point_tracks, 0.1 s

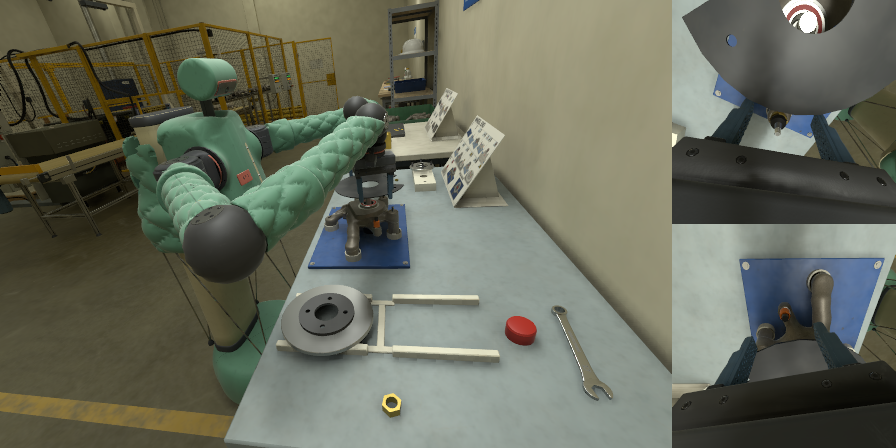R 114 -80 872, 12 87 48, -99 13 0, 72. L 95 -184 1078, 13 89 43, -99 16 -2, 72. Base. Camera 535, -12 -88 -45
0: (372.2, 154.1, 0.815)
1: (390.5, 192.9, 0.872)
2: (358.7, 197.1, 0.872)
10: (358.3, 137.0, 1.027)
11: (348.9, 173.3, 1.077)
12: (374.5, 169.3, 1.079)
base: (0.000, 0.000, 0.000)

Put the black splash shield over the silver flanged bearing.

0: (370.3, 154.8, 0.834)
1: (388.1, 192.2, 0.894)
2: (357.3, 196.4, 0.894)
10: (357.3, 138.0, 1.041)
11: (348.1, 174.0, 1.088)
12: (373.3, 170.1, 1.091)
